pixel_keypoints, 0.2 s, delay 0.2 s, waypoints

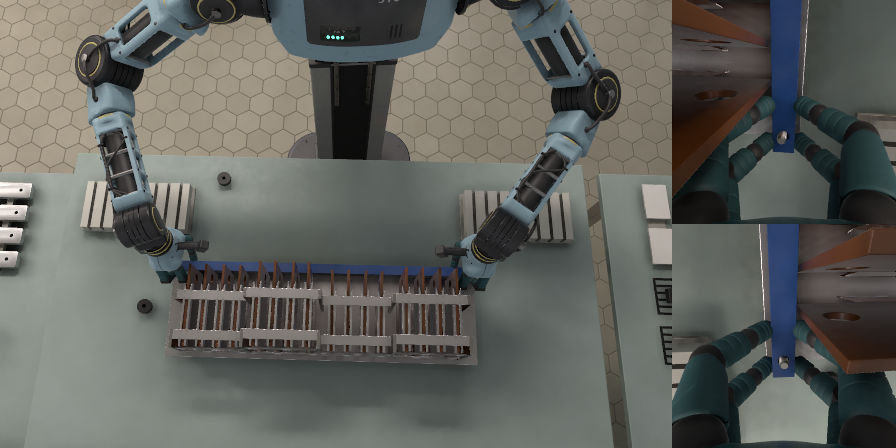R -320 87 1199, 11 39 92, -2 92 -39, 13, tips 19 -15 130, 19 14 131, -19 14 131, -19 -16 131. L 267 100 1191, -10 39 92, 2 -92 39, 13, tips 19 15 130, 19 -15 130, -19 -15 130, -19 15 130. Base. Camera 1243, -1 -31 -95

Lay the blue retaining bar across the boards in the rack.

R328531507350554504349567508t500525488i500461474m500463474r500538474 L644541508625564505626577510t500477489i499536477m499536475r499464476 B500500500
